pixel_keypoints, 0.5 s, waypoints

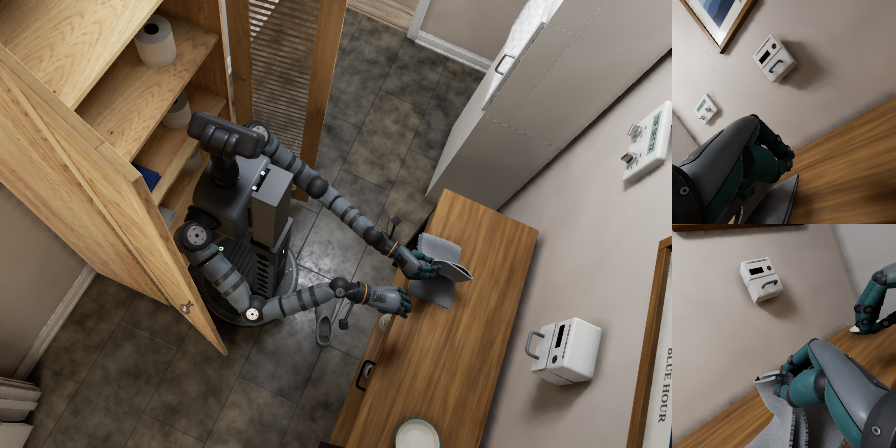R 319 134 1585, 91 15 39, 17 73 -67, 2, tips 15 36 125, 20 54 126, 3 53 127, -13 46 121, -28 48 109. L 204 270 1503, 59 43 68, -78 10 61, 0, tips 14 -40 124, 22 -49 125, 5 -50 125, -13 -51 122, -27 -53 109. Camera 2402, 13 -37 -92

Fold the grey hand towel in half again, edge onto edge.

R563567510595572509596576513t502520493i499489496m501493497r500500500 L545613500t500497498i501498500m499501500r500500500l499499500
